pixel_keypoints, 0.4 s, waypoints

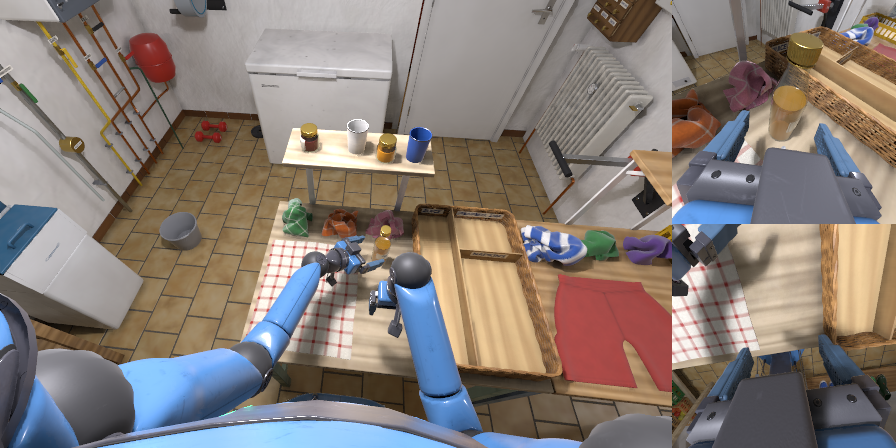R 144 222 749, 0 58 81, 100 8 -6, 94. L 109 88 945, 74 -11 66, 54 69 -49, 94. Base. Head 6 54. Camera 918, 0 -58 -81

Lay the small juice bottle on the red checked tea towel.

R563600500 L520540536555551534534514532 B500500500
